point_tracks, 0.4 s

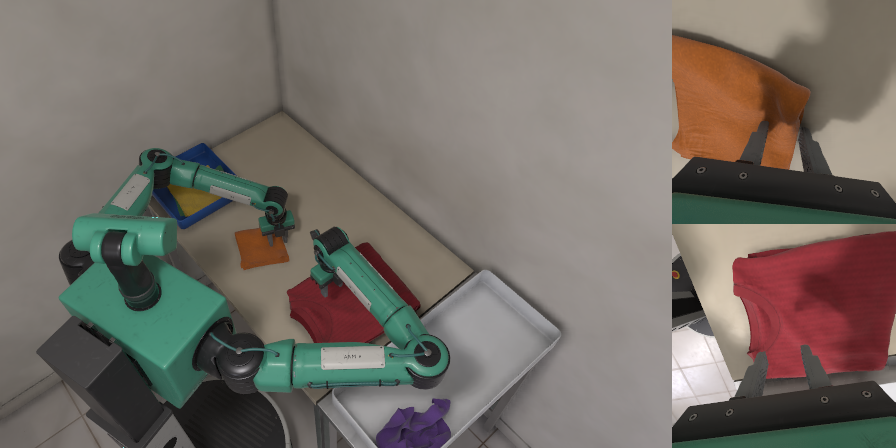R -12 178 1562, 0 61 79, 77 -50 39, 43. L -198 57 1895, -4 62 78, 94 -23 23, 39. Base. Camera 1543, 0 -61 -79
0: (330.6, 262.6, 1.467)
1: (322.1, 292.4, 1.549)
2: (339.3, 280.1, 1.574)
10: (275.4, 217.5, 1.801)
11: (285.4, 237.5, 1.902)
12: (268.6, 241.7, 1.888)
base: (0.000, 0.000, 0.000)

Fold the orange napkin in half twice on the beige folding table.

0: (330.5, 262.4, 1.467)
1: (322.0, 292.2, 1.550)
2: (339.2, 280.0, 1.574)
10: (274.4, 219.5, 1.807)
11: (283.7, 239.5, 1.908)
12: (268.2, 243.4, 1.895)
